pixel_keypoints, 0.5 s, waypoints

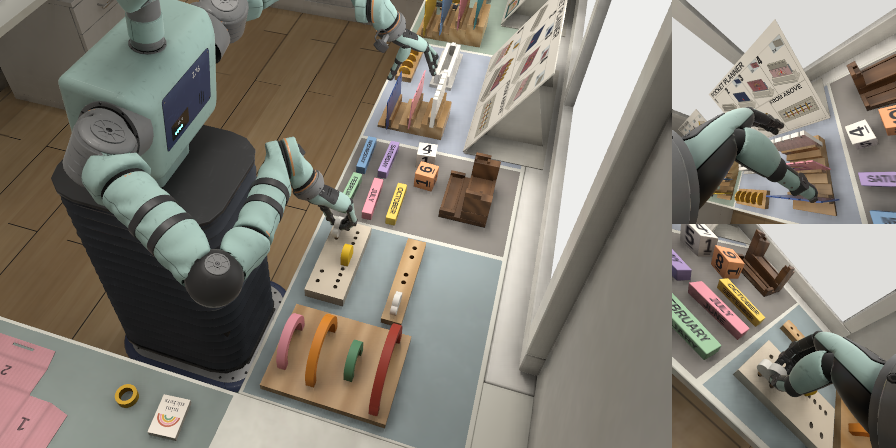R 2 -3 1274, 1 61 79, 97 19 -16, 7, tips 15 32 104, 20 52 104, 4 51 102. L 172 -339 1385, 1 66 75, -98 17 -14, 81, tips 13 10 103, 18 -89 104, 3 -90 105. Base. Camera 1016, -1 -66 -75

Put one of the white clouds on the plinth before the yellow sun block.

R500446507495500507504504508t500513495i499493498m500494497 L579203500 B500500500
